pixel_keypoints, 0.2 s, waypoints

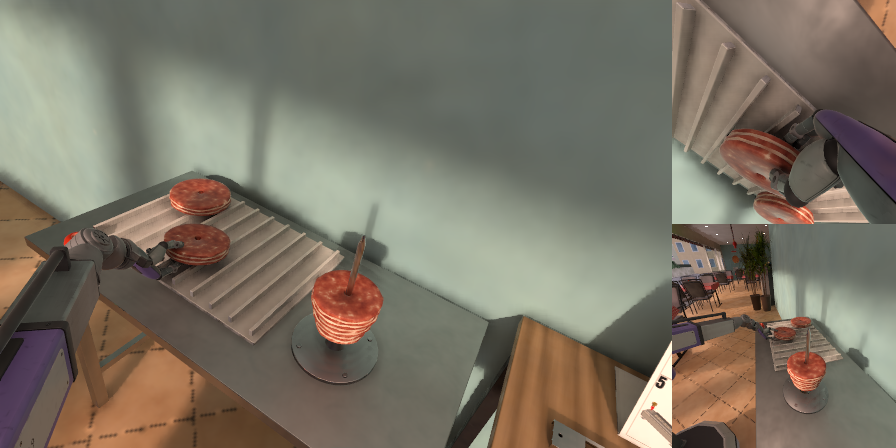R -380 64 955, 48 -41 78, -18 82 54, 27, tips 16 33 120, 24 74 123, 6 75 122, -8 29 65, -17 31 57. Base. Camera 725, 17 -81 -56

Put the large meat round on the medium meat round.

R300573499342521489344534484t504529485i498478495m499483495r500500498l500500501 B500500500
